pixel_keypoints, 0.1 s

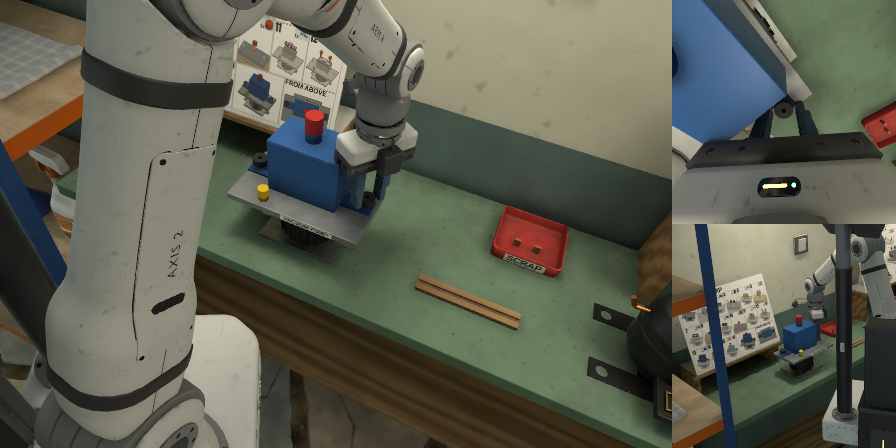R 50 -45 768, -7 69 72, 86 -32 39, 32. Base. Camera 648, 8 -68 -72

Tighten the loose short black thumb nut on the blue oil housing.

R541362499523469491538442507 B500500500
